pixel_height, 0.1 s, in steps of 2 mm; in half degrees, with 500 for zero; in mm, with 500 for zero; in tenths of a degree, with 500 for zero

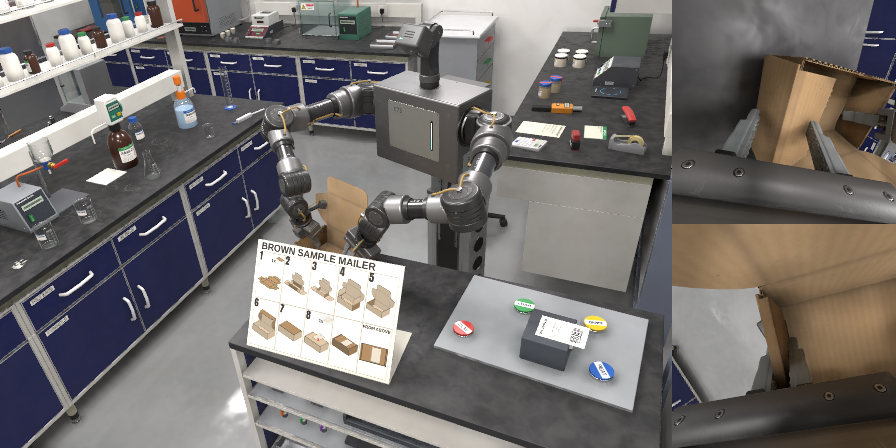R -171 1080 1577, 21 94 28, 67 7 -73, 12. L -42 1048 1418, -36 86 38, -59 -52 62, 57. Base. Camera 1995, -5 54 84, 100 9 0

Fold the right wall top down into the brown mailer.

R315242456502499502497 L352259472494500495496 B500500500
